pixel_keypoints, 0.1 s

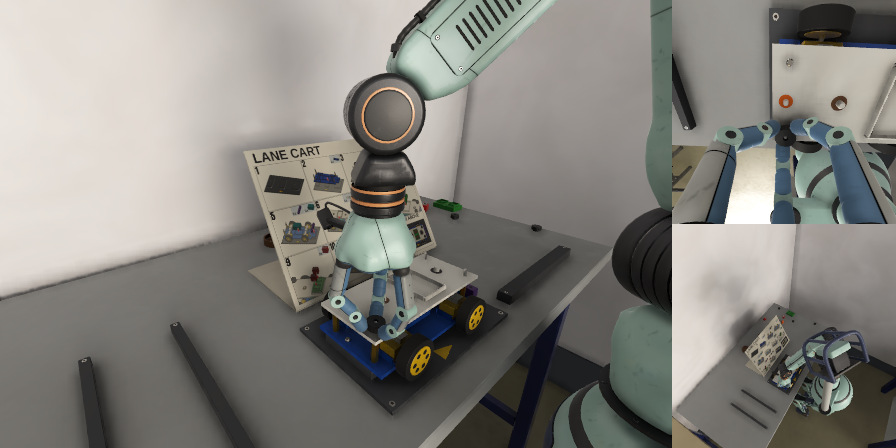R 47 123 424, 1 93 36, 98 -8 20, 18, tips 0 -14 146, 14 9 146, -19 9 147. Base. Camera 360, 0 -93 -37

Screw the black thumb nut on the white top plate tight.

R540513500527643502545639498t500501500i498500499m502499499 B500500500
